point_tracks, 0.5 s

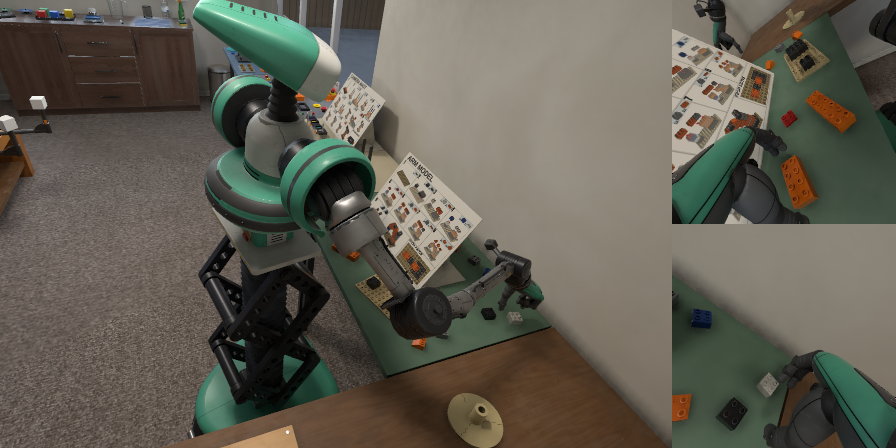R 504 231 1106, -12 78 61, 94 -10 31, 54, tips 15 13 124, 24 81 125, 6 82 125, -10 40 66, -22 39 59. L 54 -10 1413, -12 78 61, -71 -50 50, 84, tips 15 3 124, 23 -96 125, 7 -97 125, -10 -40 66, -21 -39 59. Base. Camera 884, 11 -79 -60
0: (528.7, 274.2, 1.033)
1: (500.5, 305.9, 1.094)
2: (521.2, 301.6, 1.118)
3: (0.015, 0.013, 0.124)
4: (0.024, 0.081, 0.125)
5: (0.006, 0.082, 0.125)
6: (-0.010, 0.040, 0.066)
7: (-0.022, 0.039, 0.059)
10: (354.8, 192.9, 1.339)
11: (339.5, 213.3, 1.439)
12: (360.3, 227.4, 1.387)
13: (0.015, 0.003, 0.124)
14: (0.023, -0.096, 0.125)
15: (0.007, -0.097, 0.125)
16: (-0.010, -0.040, 0.066)
17: (-0.021, -0.039, 0.059)
base: (0.000, 0.000, 0.000)

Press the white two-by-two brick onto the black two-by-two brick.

0: (537.4, 277.1, 1.065)
1: (508.3, 305.6, 1.133)
2: (531.7, 305.7, 1.143)
3: (0.015, 0.012, 0.124)
4: (0.024, 0.082, 0.125)
6: (-0.010, 0.040, 0.067)
7: (-0.021, 0.039, 0.059)
10: (354.8, 192.9, 1.339)
11: (339.5, 213.3, 1.438)
12: (360.3, 227.4, 1.387)
13: (0.015, 0.002, 0.124)
15: (0.007, -0.096, 0.125)
